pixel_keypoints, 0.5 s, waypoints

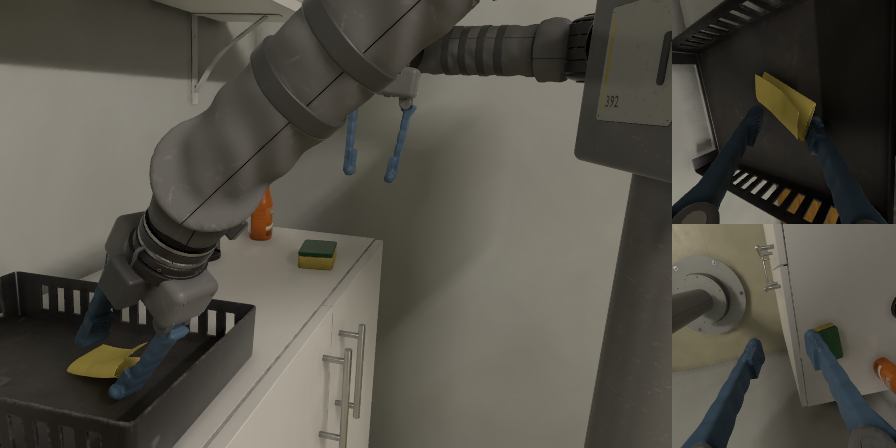R 55 -89 864, -15 96 25, -95 -21 22, 50. L -225 133 542, -52 69 51, 64 70 -30, 50. Camera 1113, 5 -97 -23

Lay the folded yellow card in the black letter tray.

R546303501554422500513410500 L327556475316736457274663469
